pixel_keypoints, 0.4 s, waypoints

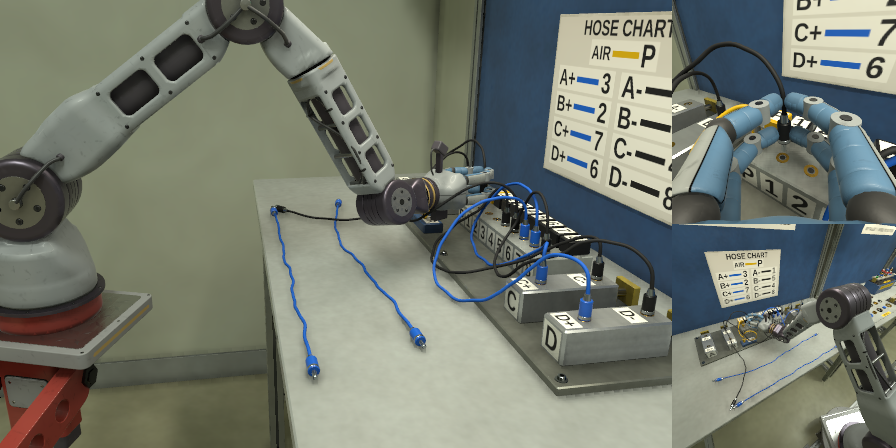R 279 -82 1157, 78 -19 60, 63 19 -75, 1, tips 18 -9 148, 18 9 148, -18 12 146, -18 -13 146. Base. Camera 402, 0 -95 -32

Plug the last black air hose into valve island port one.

R600454502639439500646440504t500509497i500488496m500494498r500506498 B500500500
